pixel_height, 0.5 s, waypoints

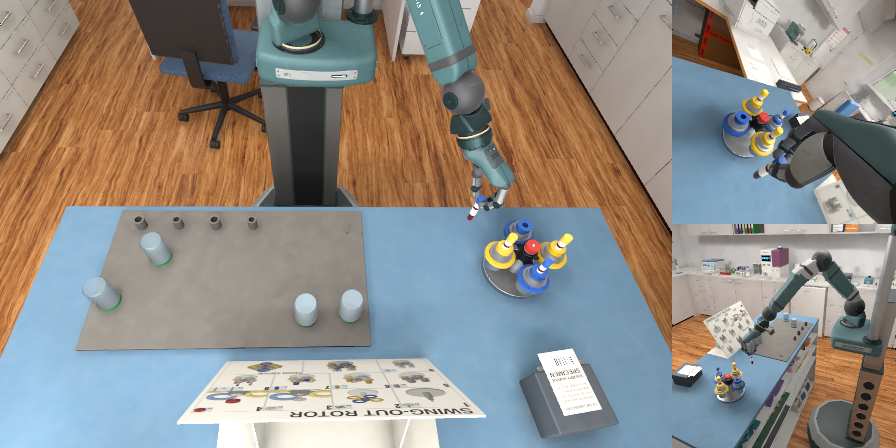R 340 660 526, 2 100 -2, 65 -3 -76, 7, tips 15 34 124, 21 56 125, 4 56 125. Base. Camera 862, 3 83 56, 100 -4 0

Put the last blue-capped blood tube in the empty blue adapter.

R536199206499487499493t501510497i499494498m500496498 B500500500
